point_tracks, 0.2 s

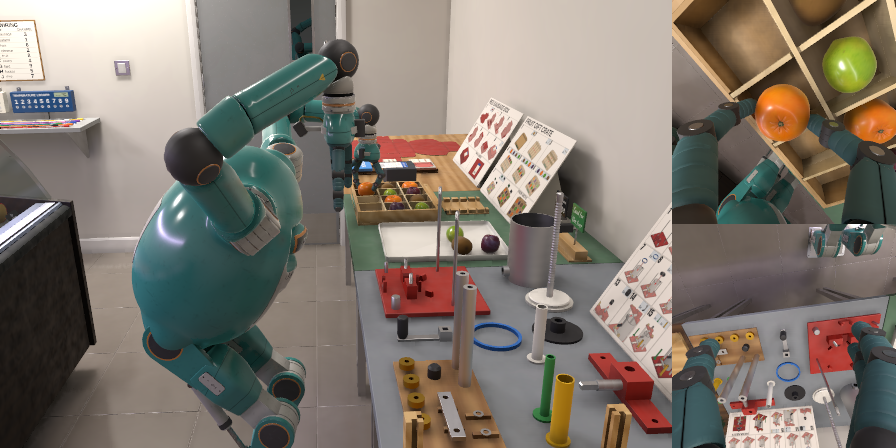R 8 -61 1144, 2 94 33, 5 -33 94, 126, tips 0 -75 146, 12 74 147, -12 74 147. L 100 -126 2045, -1 94 34, 84 19 -51, 82, tips 0 30 143, 12 -34 149, -12 -103 128. Base. Camera 629, -2 -94 -33
0: (338.2, 125.5, 1.104)
1: (337.5, 201.7, 1.075)
2: (341.2, 179.5, 1.213)
3: (0.000, -0.075, 0.146)
4: (0.012, 0.074, 0.147)
5: (-0.012, 0.074, 0.147)
10: (366.3, 149.6, 2.004)
11: (378.7, 187.6, 2.019)
12: (352.2, 182.6, 2.071)
13: (0.000, 0.030, 0.143)
14: (0.012, -0.034, 0.149)
15: (-0.012, -0.103, 0.128)
base: (0.000, 0.000, 0.000)

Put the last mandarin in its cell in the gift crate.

10: (366.2, 154.8, 2.010)
11: (376.7, 192.3, 2.029)
12: (354.2, 187.9, 2.073)
13: (0.000, 0.024, 0.142)
14: (0.012, -0.025, 0.148)
